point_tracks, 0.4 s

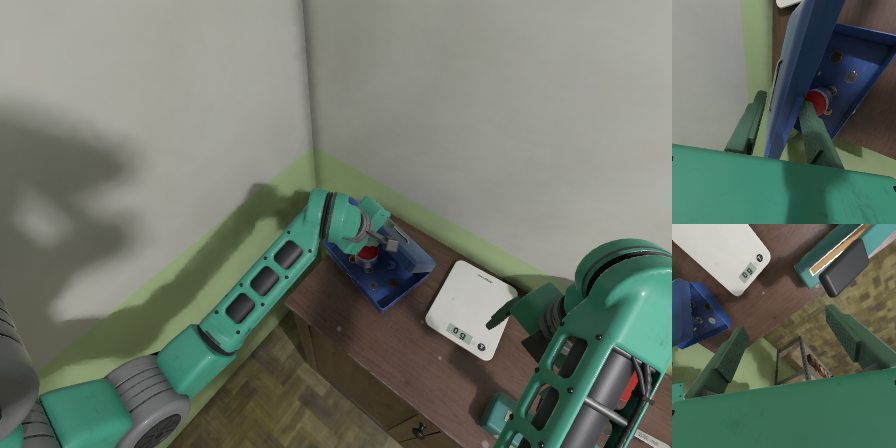R 287 203 508, 0 58 81, 46 72 -51, 104. L 106 21 746, 50 14 85, -62 75 24, 43. Base. Camera 812, 0 -58 -81
0: (564.1, 329.8, 0.411)
1: (491.8, 319.3, 0.540)
2: (552.2, 393.9, 0.477)
10: (358.1, 224.9, 0.644)
11: (372.5, 242.4, 0.754)
12: (390.6, 221.8, 0.738)
base: (0.000, 0.000, 0.000)

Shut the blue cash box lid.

0: (564.2, 329.7, 0.411)
1: (491.8, 319.2, 0.540)
2: (552.3, 393.8, 0.477)
10: (357.1, 227.2, 0.647)
11: (366.5, 249.4, 0.760)
12: (392.6, 220.5, 0.741)
